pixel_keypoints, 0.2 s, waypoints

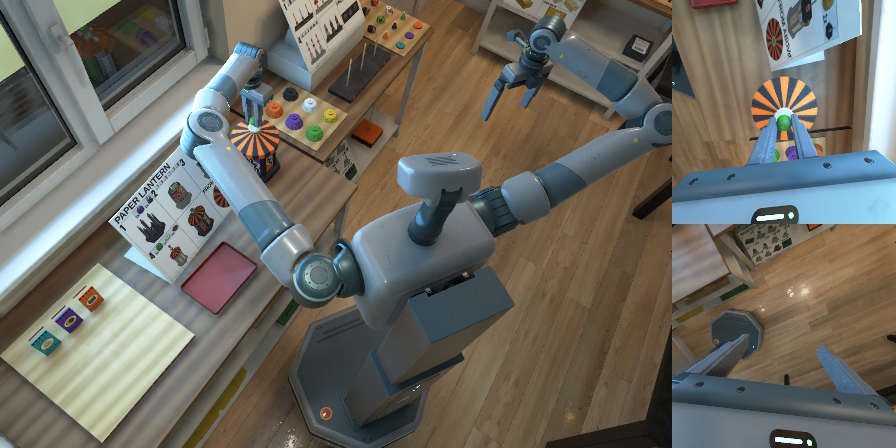R 487 -331 1411, -9 49 86, 90 -32 28, 128. L -266 -336 1588, -9 49 86, -85 -50 20, 27. Base. Camera 1490, 9 -49 -87

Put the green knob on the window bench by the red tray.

R685281500646337500687318500 L414303487414341486419346489 B500500500
